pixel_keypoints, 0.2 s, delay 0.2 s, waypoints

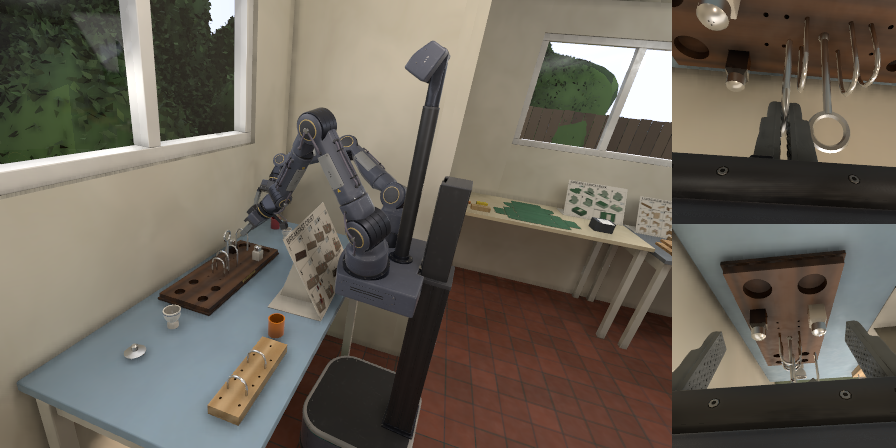R -309 -74 1535, -27 94 -21, 95 21 -24, 107. L -346 30 1300, -67 59 44, -30 32 -90, 5. Base. Camera 721, 11 -92 -37

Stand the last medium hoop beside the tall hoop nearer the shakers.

R439438500 L419501521400529525402527517 B501500500
